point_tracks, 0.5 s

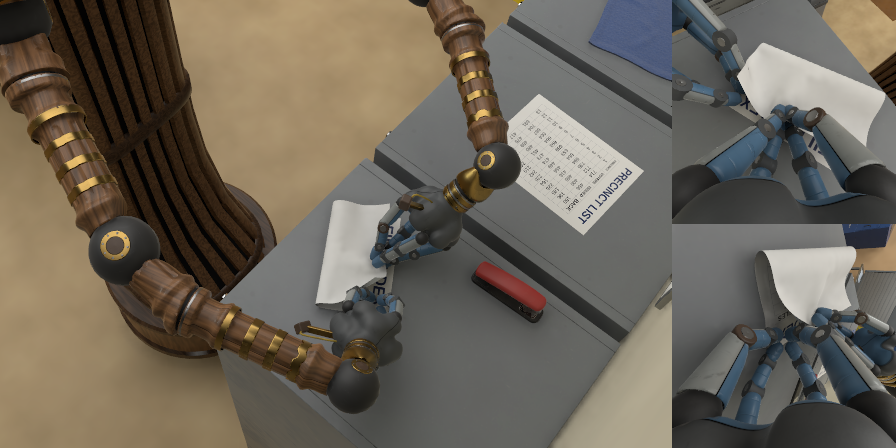R 71 153 1436, 16 -33 93, 81 -49 -32, 11, tips 0 -15 179, 15 0 179, 0 16 179, -16 1 179. L 89 63 1476, -68 58 44, -71 -67 -21, 0, tips 0 10 181, 9 1 183, -3 -9 183, -12 0 184. Camera 1362, 4 -46 -89
0: (365.4, 335.3, 1.324)
1: (366.6, 308.9, 1.441)
2: (380.4, 301.4, 1.431)
3: (0.000, -0.015, 0.179)
4: (0.015, 0.000, 0.179)
5: (0.000, 0.016, 0.179)
6: (-0.016, 0.001, 0.179)
10: (428.0, 219.3, 1.423)
11: (378.2, 252.6, 1.474)
12: (385.5, 259.6, 1.478)
13: (0.000, 0.010, 0.181)
14: (0.009, 0.001, 0.183)
15: (-0.003, -0.009, 0.183)
16: (-0.012, 0.000, 0.184)

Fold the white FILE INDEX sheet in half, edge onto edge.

0: (365.8, 336.1, 1.332)
1: (364.8, 311.0, 1.450)
2: (382.7, 301.2, 1.438)
3: (0.000, -0.025, 0.183)
6: (-0.034, -0.005, 0.186)
10: (436.4, 223.2, 1.429)
11: (385.6, 255.4, 1.479)
12: (392.7, 262.4, 1.484)
13: (0.000, -0.016, 0.164)
14: (-0.031, 0.000, 0.158)
15: (0.000, 0.032, 0.157)
16: (0.032, 0.000, 0.158)
